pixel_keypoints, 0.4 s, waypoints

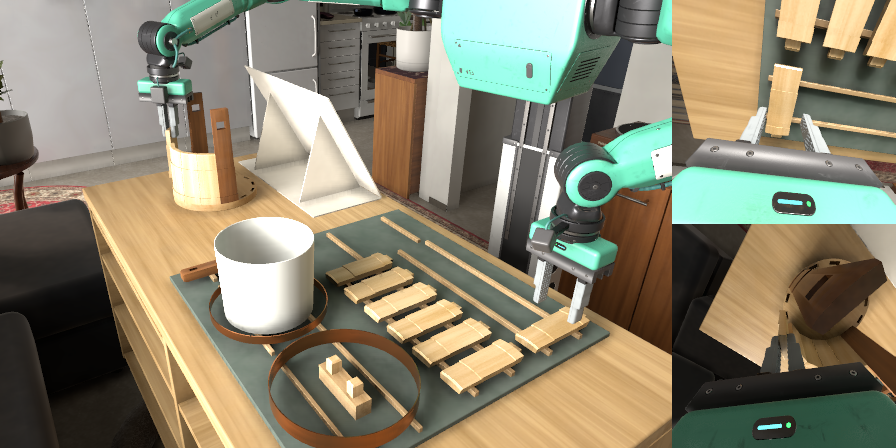R -390 -218 1273, -3 89 46, 99 8 -10, 10. L 333 120 810, 0 89 45, -53 -38 76, 51. Base. Camera 541, 0 -89 -45

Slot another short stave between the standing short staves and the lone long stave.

R331287501333363500341364501 L736522503 B500500500
